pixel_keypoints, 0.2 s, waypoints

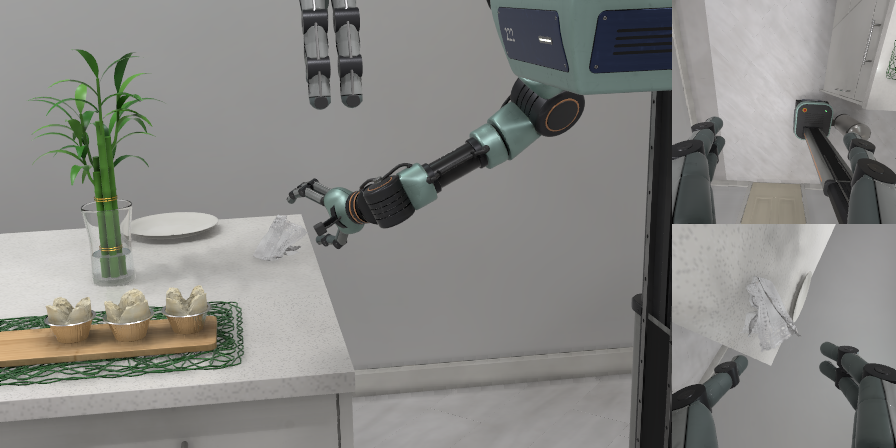R -49 -12 1751, -59 11 80, -47 -85 -24, 79, tips 0 -49 146, 12 47 147, -12 47 147. L -9 -116 734, 4 97 25, -12 -24 96, 126, tips 0 75 145, 12 -74 147, -12 -74 147. Camera 1415, -4 -97 -25

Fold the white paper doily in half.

R510498489477538485459470486t500502499i500497500m500498500 L480096500479270500498295500
